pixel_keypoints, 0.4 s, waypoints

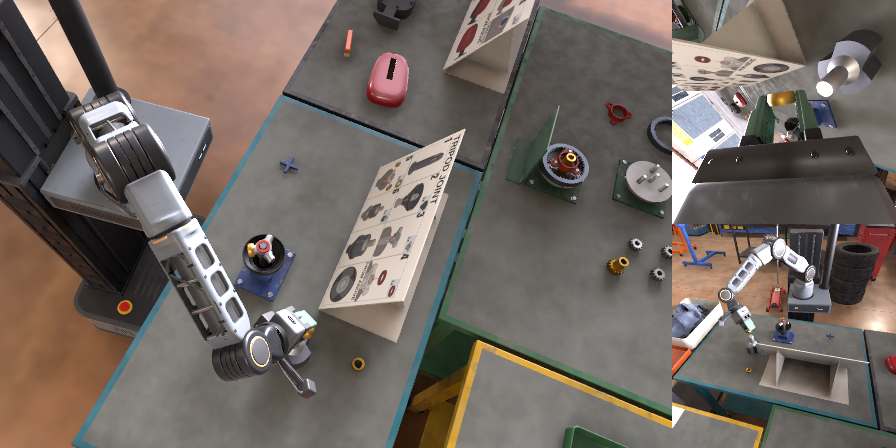R -67 196 979, 43 -6 90, -58 75 32, 29. Base. Camera 1150, 9 -43 -90

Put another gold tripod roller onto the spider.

R435667502465633512461647501 B500500500
